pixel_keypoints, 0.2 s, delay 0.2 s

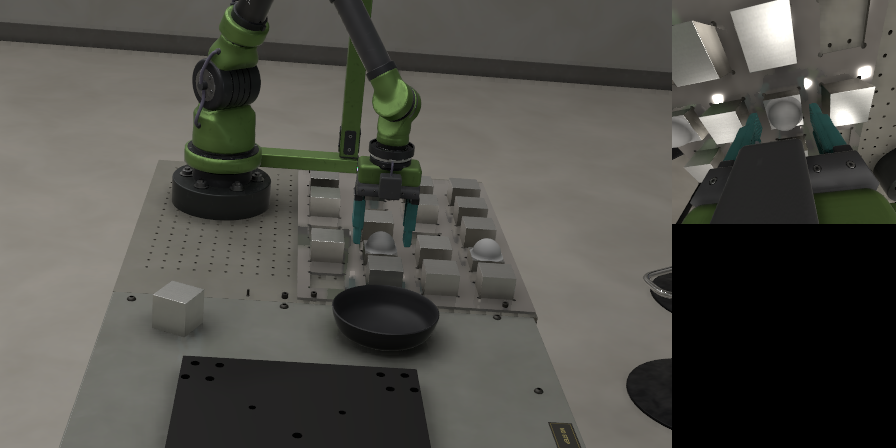R 72 18 1757, -8 92 39, -100 -7 -6, 68. Camera 733, 8 -92 -39

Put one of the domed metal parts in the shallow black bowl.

R551430505570538505516533505
